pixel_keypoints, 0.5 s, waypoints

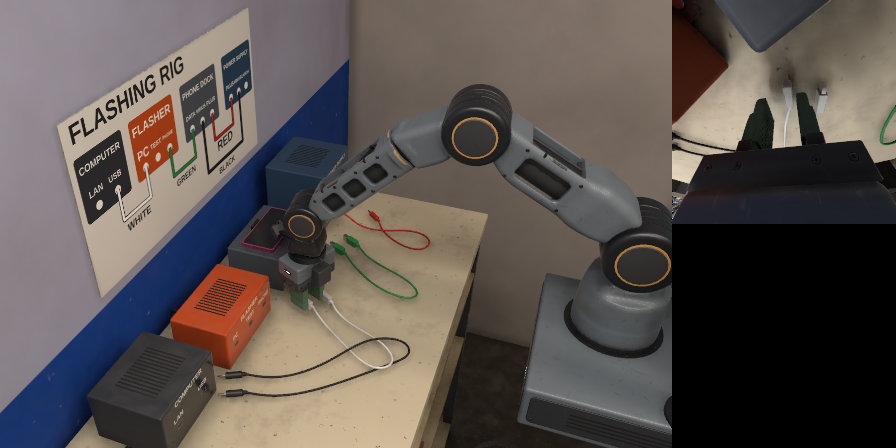R -56 136 1271, -3 81 59, 69 -41 60, 30. Base. Camera 871, 0 -82 -57

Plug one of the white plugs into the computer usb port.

R468540505458623503479604505
